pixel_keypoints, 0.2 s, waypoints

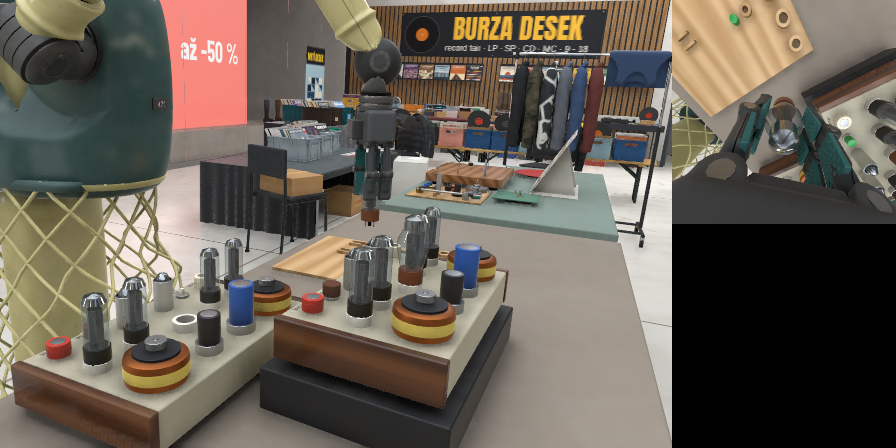R 68 -69 1017, -3 97 26, 30 25 -92, 43. Base. Camera 409, 4 -97 -25

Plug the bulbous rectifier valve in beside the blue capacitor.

R519346458512440456520449461 B500500500
